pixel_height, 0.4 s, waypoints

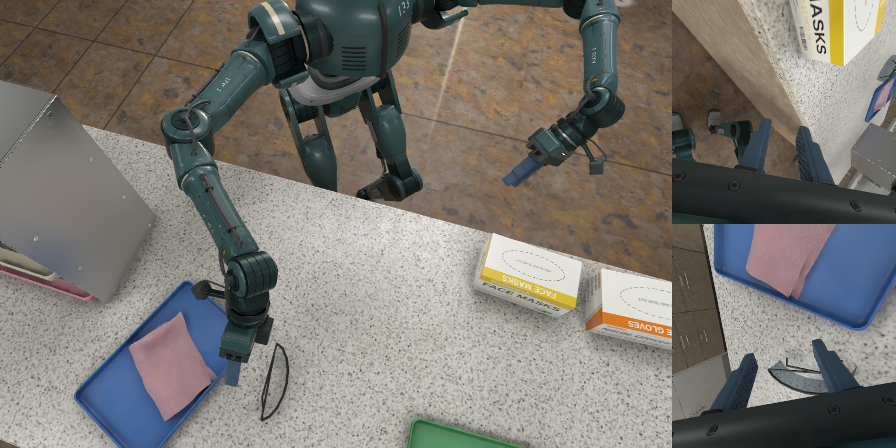R -184 791 124, -24 84 -48, 9 52 85, 63. L 371 796 503, -59 75 -30, -67 -66 -34, 29. Camera 891, -1 89 45, 100 1 0

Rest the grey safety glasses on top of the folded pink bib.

R251366101489559458503 L512179095
